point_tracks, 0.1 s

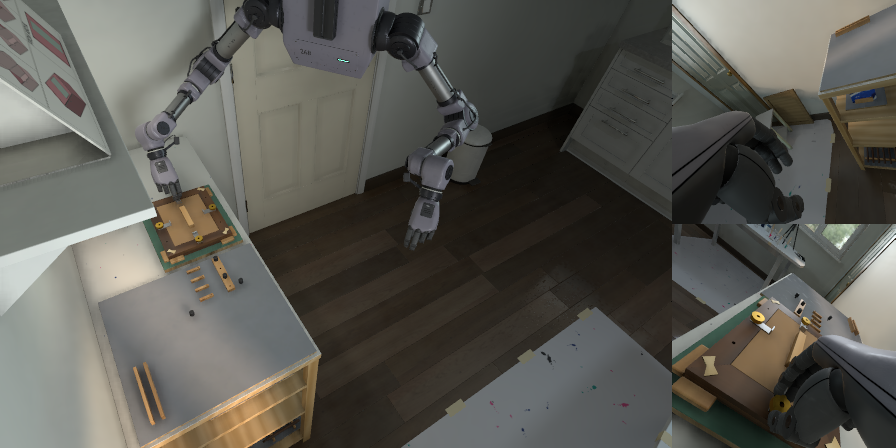R -580 -112 1512, -6 68 73, 52 65 -56, 17, tips 15 32 124, 22 63 125, 5 65 125, -11 40 60, -27 37 55. L 226 44 1264, -9 68 73, 31 -68 66, 34, tips 15 -23 124, 23 -71 125, 5 -71 125, -11 -40 66, -27 -38 60. Base. Camera 1142, 8 -67 -73
0: (166.9, 166.0, 1.425)
1: (172.9, 188.9, 1.523)
2: (176.0, 195.1, 1.502)
3: (0.015, 0.032, 0.124)
4: (0.022, 0.063, 0.125)
5: (0.005, 0.065, 0.125)
6: (-0.011, 0.040, 0.060)
7: (-0.027, 0.037, 0.055)
10: (419.4, 209.8, 1.176)
11: (411.7, 231.4, 1.282)
12: (408.3, 243.9, 1.246)
13: (0.015, -0.023, 0.124)
14: (0.023, -0.071, 0.125)
15: (0.005, -0.071, 0.125)
16: (-0.011, -0.040, 0.066)
17: (-0.027, -0.038, 0.060)
base: (0.000, 0.000, 0.000)

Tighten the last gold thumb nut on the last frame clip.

0: (167.3, 166.0, 1.426)
1: (175.0, 190.1, 1.520)
2: (174.0, 194.3, 1.504)
3: (0.016, 0.039, 0.122)
4: (0.022, 0.059, 0.124)
5: (0.005, 0.061, 0.124)
6: (-0.011, 0.041, 0.058)
7: (-0.027, 0.038, 0.054)
10: (419.3, 209.8, 1.176)
11: (411.7, 231.4, 1.281)
12: (408.3, 244.0, 1.245)
15: (0.005, -0.071, 0.124)
17: (-0.027, -0.038, 0.059)
